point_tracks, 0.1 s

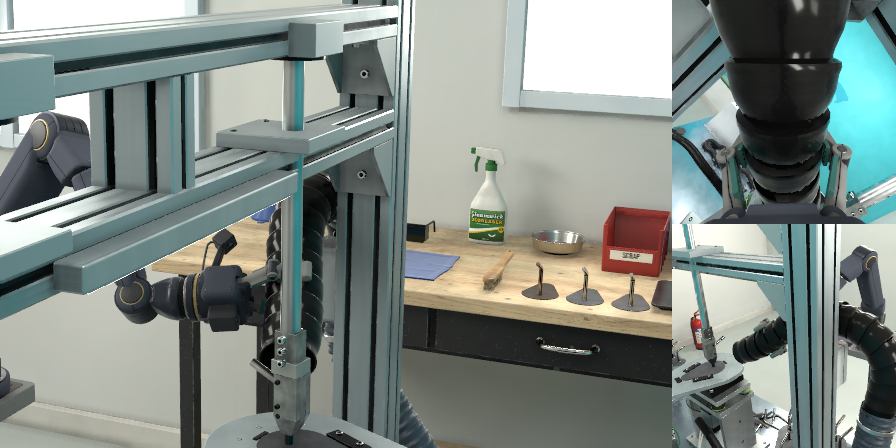R -35 87 1404, 99 -6 -11, -12 -65 -75, 70. Camera 1660, 2 -97 -23
0: (217.0, 295.3, 1.417)
1: (312.8, 311.2, 1.438)
2: (302.9, 268.7, 1.370)

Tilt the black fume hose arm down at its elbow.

0: (221.2, 296.7, 1.413)
1: (316.5, 310.7, 1.435)
2: (309.0, 271.4, 1.372)
